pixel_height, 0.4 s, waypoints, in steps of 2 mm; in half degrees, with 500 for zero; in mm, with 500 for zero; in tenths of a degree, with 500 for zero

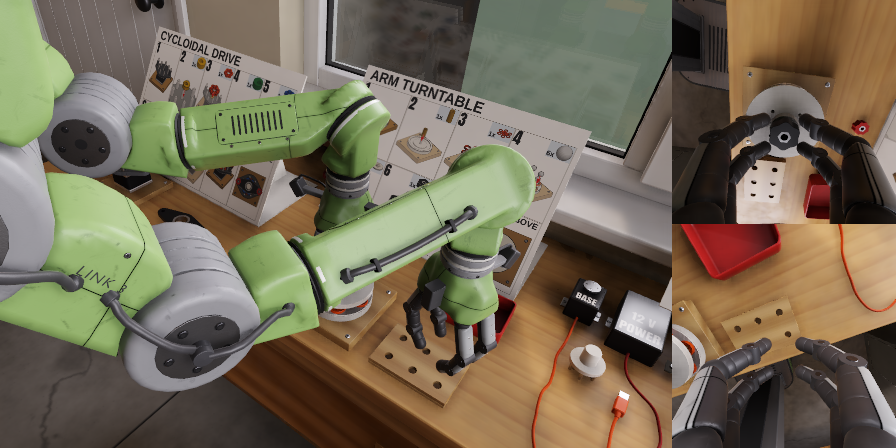R 162 515 408, 0 100 1, 55 0 -83, 26, tips 19 -21 147, 18 21 147, -18 21 146, -18 -21 147. L 32 525 563, 0 100 0, 51 0 86, 31, tips 19 24 147, 18 -23 147, -18 -23 146, -18 24 147. Base. Camera 1389, 3 62 79, 100 -4 0

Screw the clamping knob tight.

R440344438499499500500t500500500i500500500m500500499r500500500 L341266432500406500499i500500500m500501500r500500500 B500500500
